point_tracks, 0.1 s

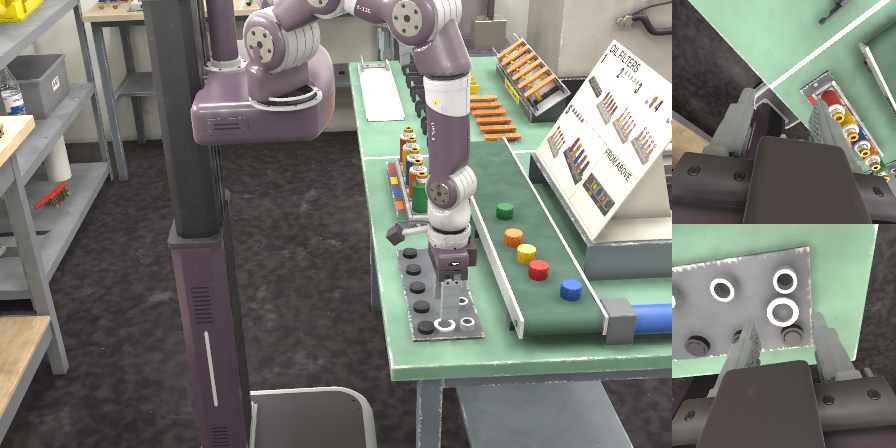R 189 135 1347, 3 88 48, 8 48 -87, 53. L 149 -421 1972, 4 88 48, 67 33 -66, 57. Base. Camera 1683, -4 -88 -47
0: (447.3, 241.0, 1.290)
1: (440.4, 289.6, 1.379)
2: (448.8, 313.4, 1.316)
10: (394.0, 8.3, 1.914)
11: (405.3, 59.2, 1.946)
12: (383.4, 53.3, 1.997)
base: (0.000, 0.000, 0.000)

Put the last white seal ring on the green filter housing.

0: (447.3, 247.3, 1.296)
1: (440.3, 295.2, 1.385)
2: (448.7, 319.2, 1.322)
10: (393.9, 8.2, 1.914)
11: (405.2, 59.1, 1.946)
12: (383.3, 53.3, 1.997)
